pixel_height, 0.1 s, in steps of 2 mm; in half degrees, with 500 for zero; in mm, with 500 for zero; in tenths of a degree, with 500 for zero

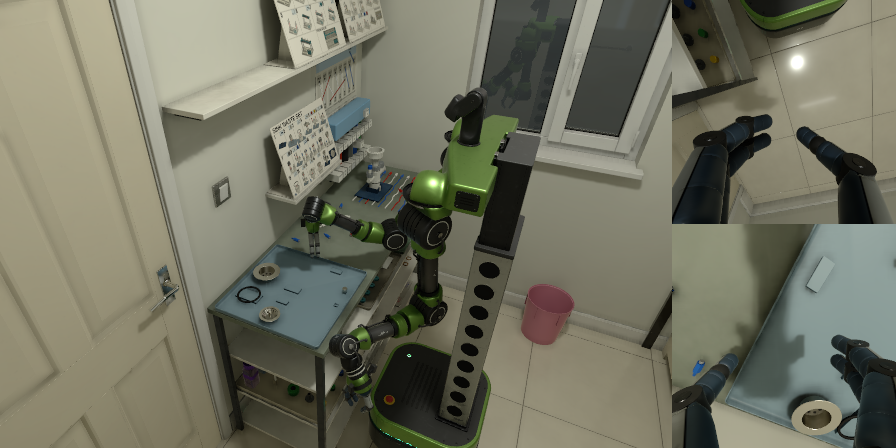R -93 1096 1470, 0 100 0, 15 0 -99, 102, tips 0 -60 146, 12 59 147, -12 59 147. L 74 1306 879, 0 100 0, 68 0 -73, 26, tips 0 22 146, 12 -21 146, -12 -21 146. Base. Camera 1980, 0 56 83, 100 0 0

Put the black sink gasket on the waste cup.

R313244442500500500501t500499500i500500500m500500500 L357403338500500500499i500500500m500500500 B500513500
